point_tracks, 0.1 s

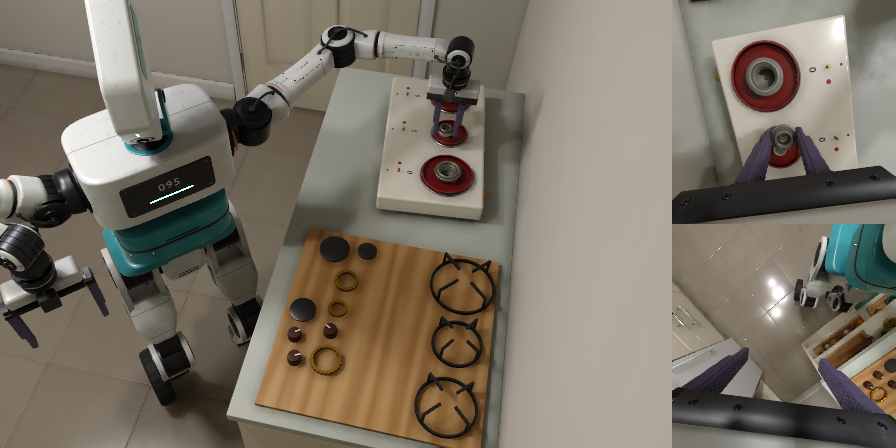R -519 194 1315, 0 60 80, 87 -40 30, 128. L 298 -257 1844, -1 61 79, -98 -15 9, 43. Base. Camera 1452, 0 -60 -80
0: (46.6, 290.9, 1.219)
1: (29.3, 340.3, 1.293)
2: (104.5, 306.5, 1.337)
10: (451.0, 95.1, 1.749)
11: (432.9, 127.0, 1.847)
12: (456.0, 130.1, 1.841)
base: (0.000, 0.000, 0.000)

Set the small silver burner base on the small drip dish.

0: (46.6, 290.7, 1.219)
1: (29.2, 340.1, 1.292)
2: (104.5, 306.4, 1.337)
10: (455.3, 89.4, 1.777)
11: (438.9, 121.3, 1.875)
12: (458.8, 123.5, 1.870)
